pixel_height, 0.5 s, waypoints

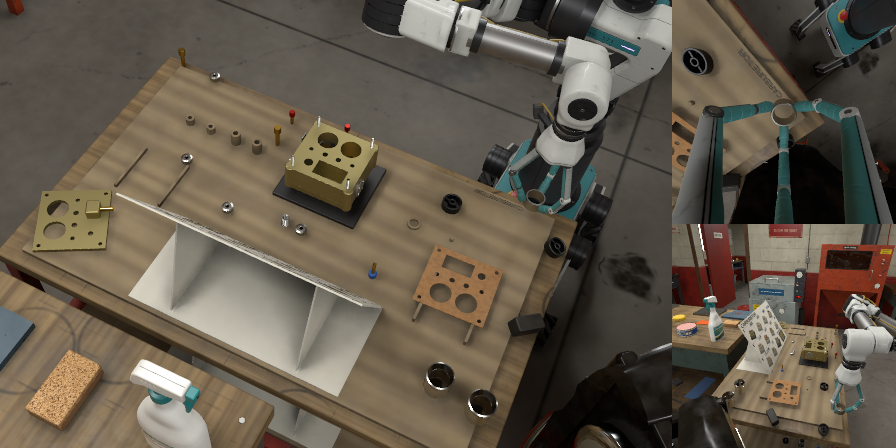R 471 1186 880, 0 100 0, 100 0 -10, 35, tips 0 -25 199, 21 12 199, -20 11 199. Base. Camera 1250, 5 83 56, 100 -7 0

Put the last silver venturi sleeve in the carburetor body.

R445152147500500500485t500509498i489493497m510494497 B500500500
